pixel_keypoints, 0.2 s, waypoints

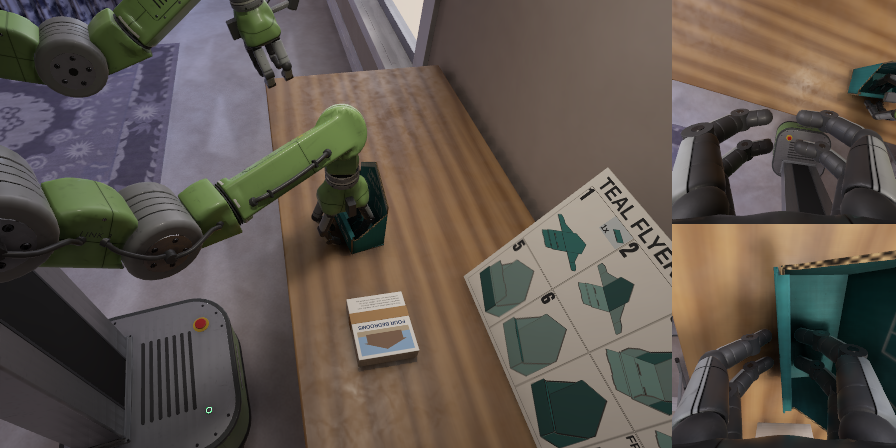R 15 13 828, 3 62 78, 95 -27 18, 24, tips 18 -20 145, 18 19 145, -18 19 145, -18 -21 146. L -123 -298 821, 19 56 80, 43 69 -58, 23, tips 19 19 130, 18 -19 130, -18 -19 131, -18 19 130. Base. Camera 1406, 1 -63 -78

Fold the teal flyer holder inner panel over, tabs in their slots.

R506448502493515500520503503t500497501i500512503m500512503r500497501 L418194500443288498435271502t500500501i500500501m500500499r500500499
